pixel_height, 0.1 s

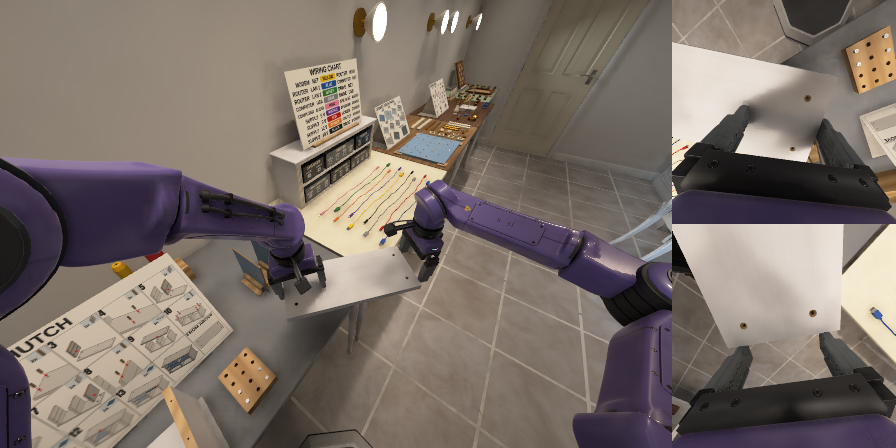R 213 496 389, -1 100 0, -26 0 97, 94. L -85 489 309, 10 99 2, -96 10 -25, 94. Base. Head -5 42. Camera 707, 0 67 74, 100 0 0

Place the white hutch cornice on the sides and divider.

R410262213500500502501 L304285221501500497499 B499500511
